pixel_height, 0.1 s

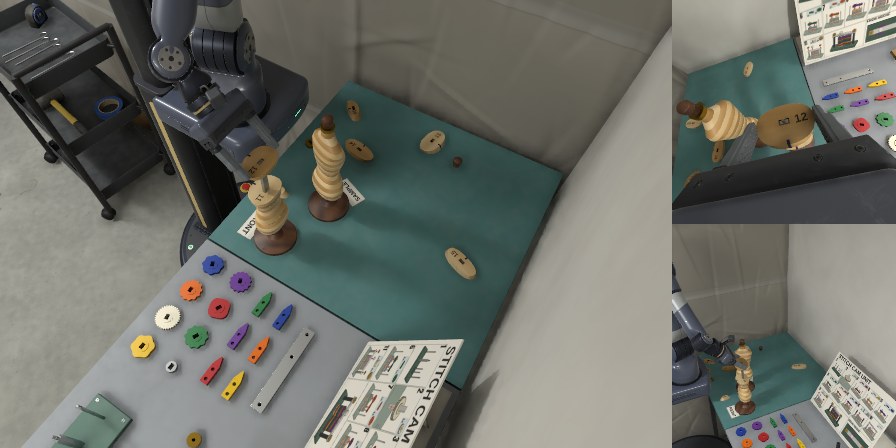R -143 698 577, 60 71 -37, -52 0 -85, 79. Base. Camera 986, 1 85 53, 100 -1 0

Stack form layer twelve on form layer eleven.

R258162273500500500494 B500500500
